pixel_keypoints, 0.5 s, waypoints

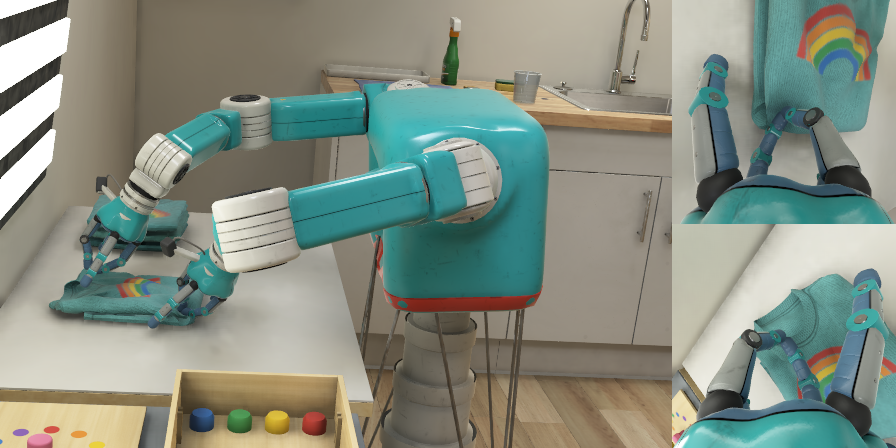R -398 69 1594, -57 79 20, 82 54 22, 0, tips 0 -6 122, 85 0 117, 0 5 122, -85 0 117. L -242 138 1565, -55 67 50, -65 -72 24, 0, tips 0 5 123, 75 0 122, 0 -1 122, -75 0 122. Base. Camera 1343, 8 -96 -28

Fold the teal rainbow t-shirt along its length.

R306469502269557504283567504t500499501i511500492m500501502r489500491 L387555500t500473476i500500500m500536463r500500500 B500500500
